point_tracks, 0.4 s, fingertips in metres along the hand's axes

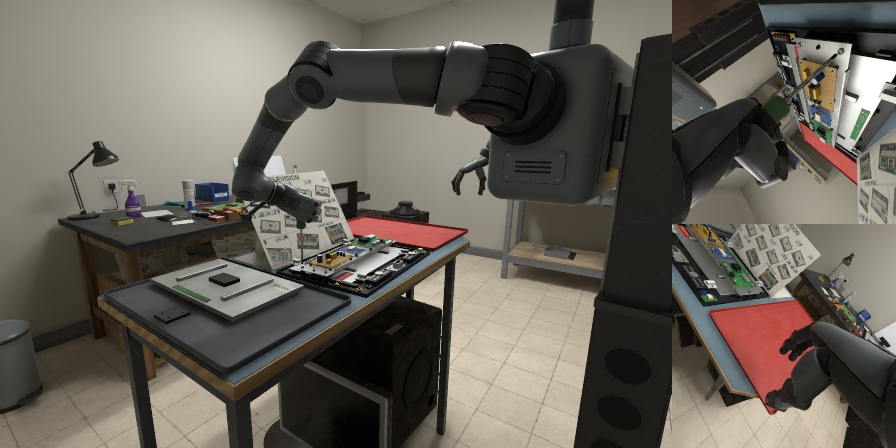R 507 -124 1379, 1 98 22, -97 -4 22, 63, tips 16 7 123, 27 86 125, 6 86 125, -16 86 121. L -62 -35 1032, 39 1 92, -82 -45 35, 0, tips 23 -35 94, 25 -41 68, 6 -39 66, -13 -37 59. Base. Camera 370, -1 -98 -22
0: (470.4, 158.4, 1.353)
1: (479.8, 190.6, 1.370)
2: (456.8, 190.3, 1.388)
3 thumb: (0.016, 0.007, 0.123)
4 index: (0.027, 0.086, 0.125)
5 middle: (0.006, 0.086, 0.125)
6 ring: (-0.016, 0.086, 0.121)
10: (292.4, 209.1, 0.922)
11: (310.5, 209.3, 1.036)
12: (316.1, 212.4, 1.029)
13 thumb: (0.023, -0.035, 0.094)
14 index: (0.025, -0.041, 0.068)
15 middle: (0.006, -0.039, 0.066)
16 ring: (-0.013, -0.037, 0.059)
base: (0.000, 0.000, 0.000)

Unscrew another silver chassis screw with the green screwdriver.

0: (470.4, 158.4, 1.354)
1: (479.7, 190.6, 1.371)
2: (456.9, 190.2, 1.389)
3 thumb: (0.017, 0.008, 0.123)
4 index: (0.027, 0.085, 0.125)
5 middle: (0.006, 0.087, 0.125)
10: (288.2, 209.1, 0.928)
11: (316.6, 210.1, 1.028)
12: (321.1, 213.5, 1.017)
13 thumb: (0.023, -0.036, 0.094)
14 index: (0.024, -0.041, 0.066)
15 middle: (0.006, -0.041, 0.059)
16 ring: (-0.013, -0.038, 0.059)
